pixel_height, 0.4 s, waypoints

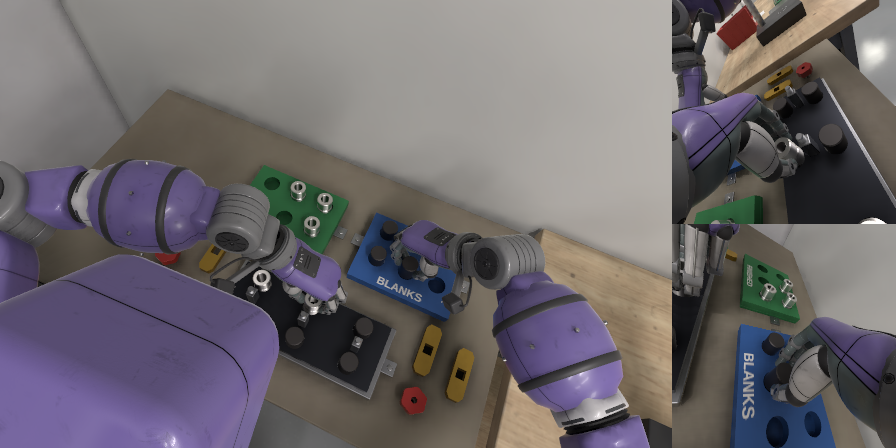R 178 658 284, 0 100 0, -61 0 80, 23, tips 15 27 124, 24 66 125, 6 66 125, -10 40 62. L 4 647 212, 0 100 0, -97 0 25, 23, tips 16 -29 123, 23 -68 125, 6 -67 125, -10 -40 62. Camera 709, 6 87 48, 100 -7 0

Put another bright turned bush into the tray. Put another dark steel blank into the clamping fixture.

R399266107501490500485t501512497i499493498m500493498r500501496 L303274120500492499485t501490497i500507498m500506498r500499496
